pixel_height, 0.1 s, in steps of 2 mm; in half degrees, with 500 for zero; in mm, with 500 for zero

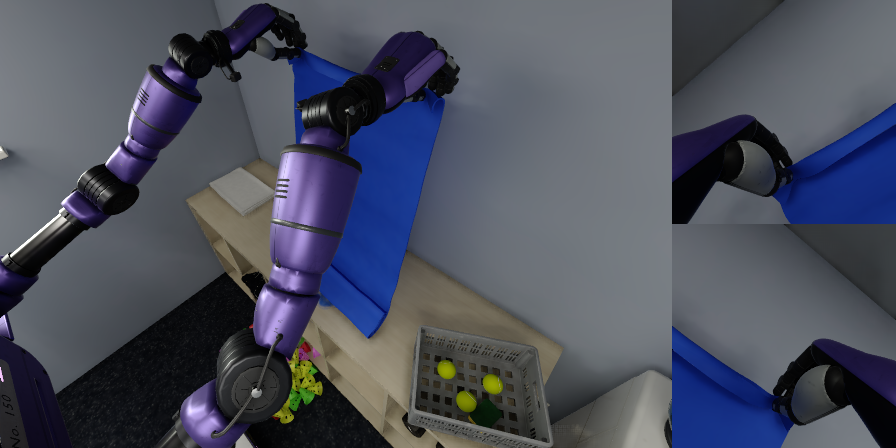R 182 354 778, 53 65 54, 46 -76 46, 3, tips 27 71 218, 38 100 221, 7 101 219, -22 92 213, -48 95 191. L -158 356 1117, 54 65 54, -45 76 -46, 1, tips 27 -83 215, 37 -112 219, 7 -109 220, -22 -106 213, -48 -109 191. Camera 2116, -5 72 69, 100 8 0

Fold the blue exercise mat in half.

R421087882500500499497t502528489i498477492m500493497r500500500l500500500 L294050882500500500499t503481492i499513496m501508497
